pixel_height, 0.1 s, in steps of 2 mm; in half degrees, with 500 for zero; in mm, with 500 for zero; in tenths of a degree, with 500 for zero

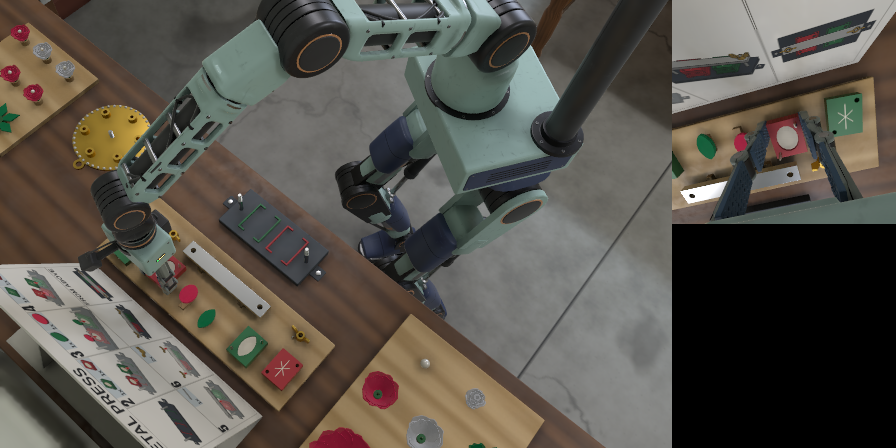R -246 1121 439, 0 100 0, -77 0 64, 45. Base. Camera 1909, 6 90 44, 100 -6 0

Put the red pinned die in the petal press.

R154271400500500500494 B500500500
